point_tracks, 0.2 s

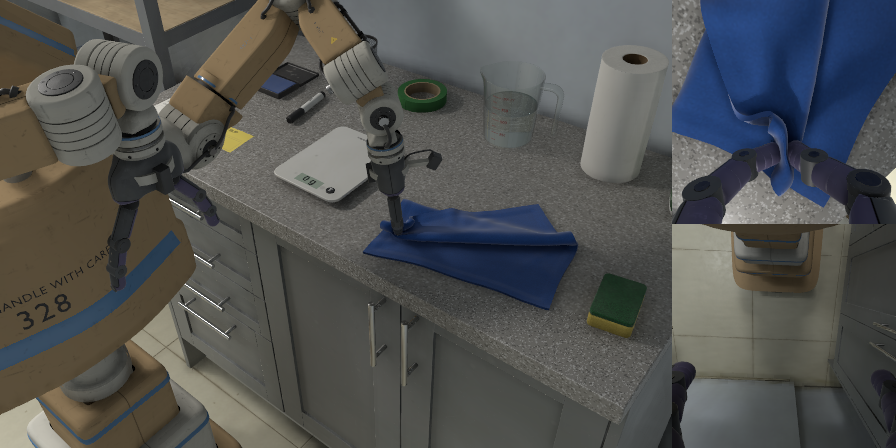R -209 28 863, 5 77 64, 65 -51 56, 126, tips 0 -74 146, 0 74 147. L 107 1 1219, 17 76 62, 4 63 -78, 0, tips 0 8 146, 0 -8 146. Camera 1726, -6 -77 -64
0: (143.9, 166.1, 0.786)
1: (117.4, 278.2, 0.822)
2: (210.6, 215.8, 0.904)
3: (0.000, -0.074, 0.146)
4: (0.000, 0.074, 0.147)
10: (387.8, 167.6, 1.144)
11: (396.8, 226.9, 1.212)
12: (395.6, 219.7, 1.227)
13: (0.000, 0.008, 0.146)
14: (0.000, -0.008, 0.146)

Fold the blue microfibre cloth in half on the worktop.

0: (144.1, 166.1, 0.786)
1: (117.5, 278.2, 0.822)
2: (210.7, 215.8, 0.904)
10: (388.1, 167.3, 1.145)
11: (397.0, 226.7, 1.212)
12: (395.8, 219.4, 1.227)
13: (0.000, -0.023, 0.125)
14: (0.000, 0.034, 0.114)
